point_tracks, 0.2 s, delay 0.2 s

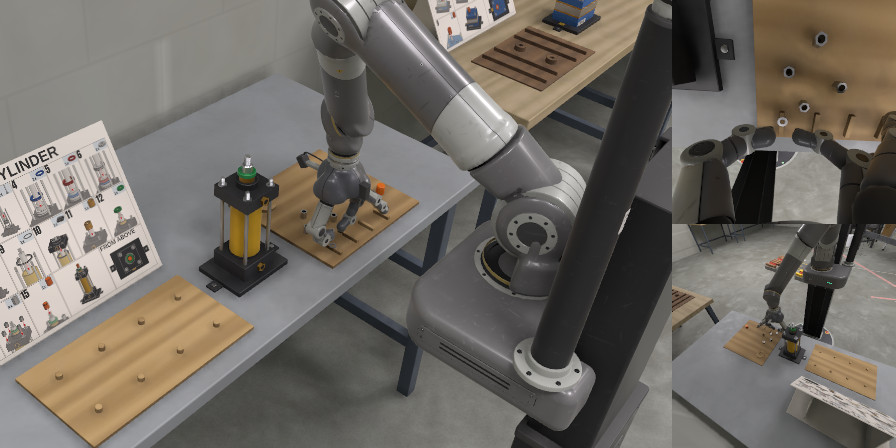R -2 20 1701, -8 78 62, 62 -44 65, 19, tips 0 -22 158, 30 124 157, 0 20 160, -30 124 157. Base. Camera 1101, 10 -78 -62
0: (339.3, 184.5, 1.627)
1: (328.0, 237.3, 1.688)
2: (340.0, 228.4, 1.713)
3: (0.000, -0.022, 0.158)
4: (0.030, 0.124, 0.157)
5: (0.000, 0.020, 0.160)
6: (-0.030, 0.124, 0.157)
base: (0.000, 0.000, 0.000)

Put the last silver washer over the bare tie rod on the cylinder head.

0: (339.0, 185.6, 1.628)
1: (327.3, 238.0, 1.689)
2: (339.5, 229.2, 1.715)
5: (0.000, 0.021, 0.161)
